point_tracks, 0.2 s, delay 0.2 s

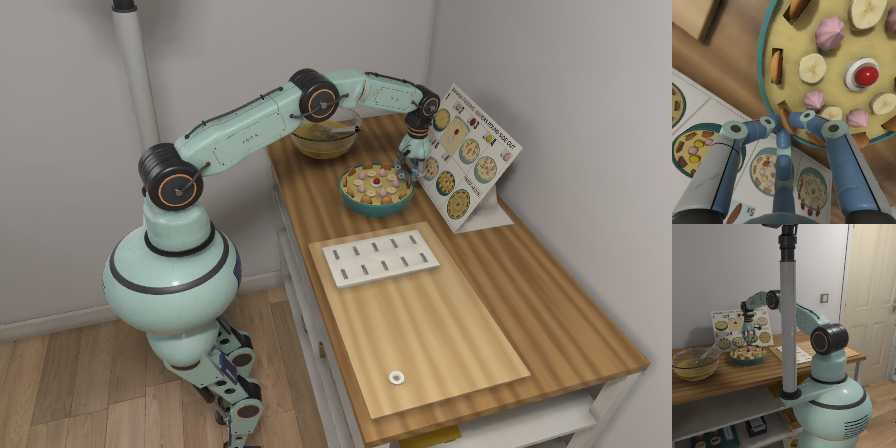R 230 -143 1504, -3 77 64, -43 -59 69, 7, tips 0 -10 146, 12 7 147, -10 5 146. Base. Camera 921, 0 -77 -63
0: (415.2, 142.3, 1.427)
1: (412.5, 178.8, 1.495)
2: (407.7, 174.2, 1.514)
3: (0.000, -0.010, 0.146)
4: (0.012, 0.007, 0.147)
5: (-0.010, 0.005, 0.146)
base: (0.000, 0.000, 0.000)

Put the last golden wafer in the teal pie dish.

0: (414.9, 145.7, 1.435)
1: (411.5, 181.3, 1.504)
2: (408.1, 177.9, 1.518)
3: (0.000, -0.008, 0.145)
4: (0.006, 0.002, 0.144)
5: (-0.008, 0.006, 0.145)
